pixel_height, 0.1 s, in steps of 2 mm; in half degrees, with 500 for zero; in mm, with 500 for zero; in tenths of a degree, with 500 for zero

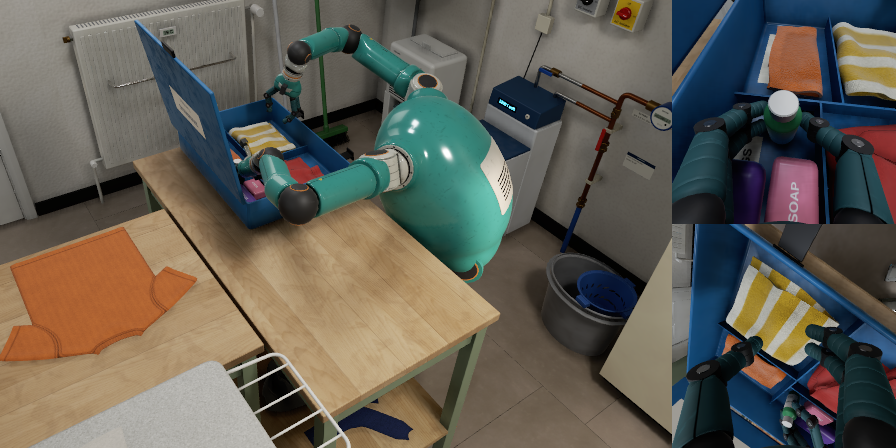R -147 993 1738, -29 95 11, 89 31 -35, 47, tips 0 -33 146, 12 31 147, -12 31 147. L -253 1069 1512, -49 61 63, 79 0 61, 31, tips 0 24 145, 12 -24 146, -12 -25 146. Base. Camera 1925, 3 64 77, 100 -4 0

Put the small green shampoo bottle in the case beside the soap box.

R278112466500500500501t500500500m500500500 L238170428500500500485t500494499i500504499m500505499 B500500500
